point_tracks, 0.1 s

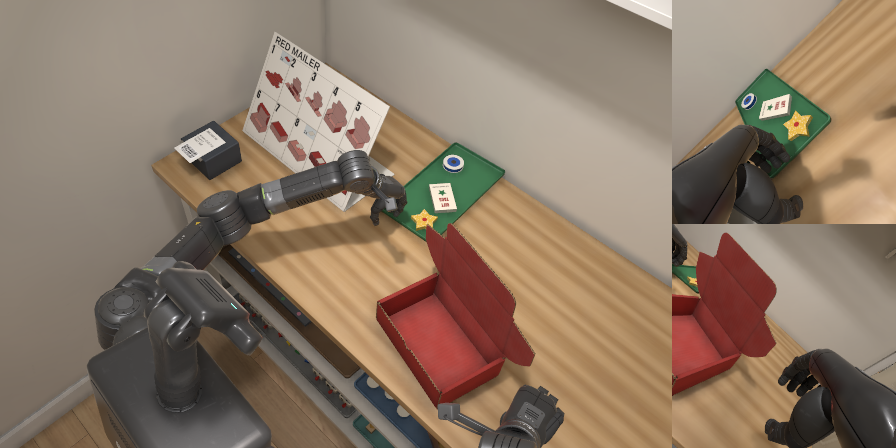R 305 327 1049, 14 48 87, 58 -75 32, 44, tips 15 17 124, 21 77 125, 4 76 125, -12 77 121, -27 79 110. L 121 -20 1524, -6 65 75, -79 42 -43, 44, tips 15 -17 124, 21 -76 125, 4 -76 126, -13 -76 122, -28 -79 109. Base. Camera 2045, -1 -63 -78
0: (526.3, 402.0, 0.945)
1: (507.8, 434.8, 1.039)
2: (526.6, 402.3, 1.059)
3: (0.015, 0.017, 0.124)
4: (0.021, 0.077, 0.125)
5: (0.004, 0.076, 0.125)
6: (-0.012, 0.077, 0.121)
7: (-0.027, 0.079, 0.110)
10: (391.5, 179.9, 1.434)
11: (374.8, 220.3, 1.510)
12: (394.9, 209.3, 1.538)
13: (0.015, -0.017, 0.124)
14: (0.021, -0.076, 0.125)
15: (0.004, -0.076, 0.126)
16: (-0.013, -0.076, 0.122)
17: (-0.028, -0.079, 0.109)
base: (0.000, 0.000, 0.000)

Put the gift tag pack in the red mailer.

0: (530.0, 406.0, 0.933)
1: (511.2, 437.2, 1.029)
2: (533.4, 406.9, 1.046)
3: (0.015, 0.018, 0.124)
10: (398.7, 176.6, 1.462)
11: (383.3, 217.2, 1.538)
12: (400.5, 204.4, 1.569)
